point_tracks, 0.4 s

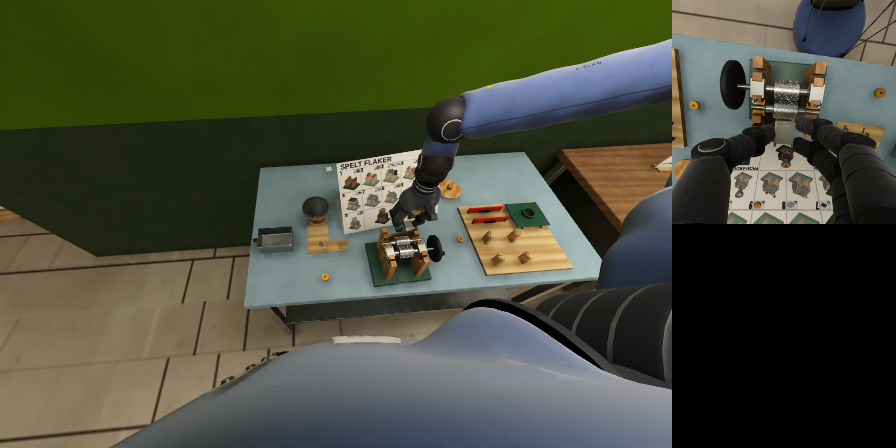R 234 -2 795, 2 54 84, -99 14 -7, 21, tips 0 -22 177, 15 22 178, -15 21 178. Base. Camera 893, 0 -54 -84
0: (417.8, 199.3, 0.694)
1: (414.0, 221.6, 0.797)
2: (401.7, 223.3, 0.794)
3: (0.000, -0.022, 0.177)
4: (0.015, 0.022, 0.178)
5: (-0.015, 0.021, 0.178)
base: (0.000, 0.000, 0.000)

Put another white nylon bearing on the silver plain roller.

0: (434.7, 201.1, 0.699)
1: (426.9, 223.3, 0.801)
2: (419.0, 224.5, 0.800)
3: (0.000, -0.015, 0.174)
4: (0.015, 0.016, 0.176)
5: (-0.015, 0.015, 0.176)
